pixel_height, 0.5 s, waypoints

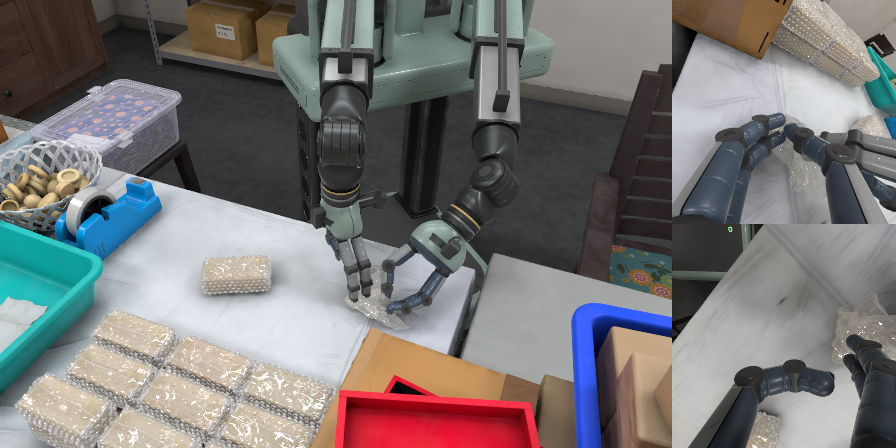R 2 667 679, -1 100 3, 45 3 -89, 30, tips 0 27 101, 12 74 144, -12 74 145. L 83 654 579, -66 57 -48, -75 -51 43, 0, tips 0 8 146, 12 -6 147, -12 -5 149. Camera 692, 0 65 76, 100 1 0

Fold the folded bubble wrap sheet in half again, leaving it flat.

R338264019504501502485t500500500i500495502m500495502 L389301038505495503500t500487494i500510496m500513494
